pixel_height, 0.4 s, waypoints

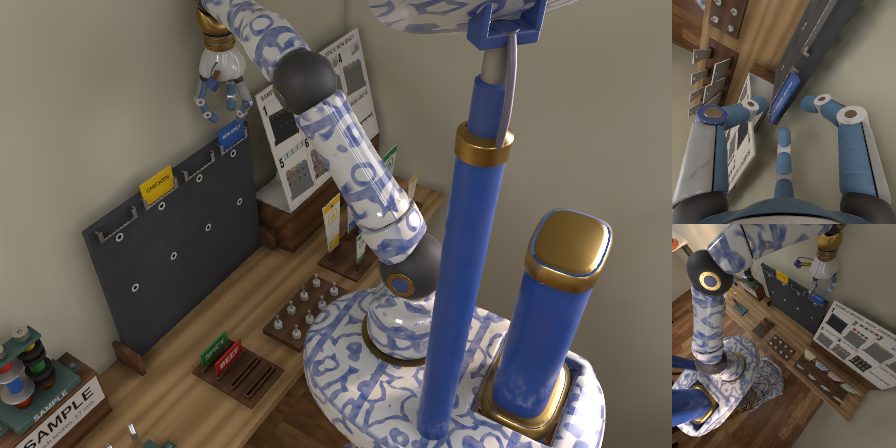R -225 665 1123, -2 100 3, -83 -3 55, 43, tips 0 -30 146, 26 15 147, -26 15 147. Base. Camera 1088, 0 65 76, 100 0 0

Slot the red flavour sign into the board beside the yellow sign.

R244119423t500500500i500500500m499500500
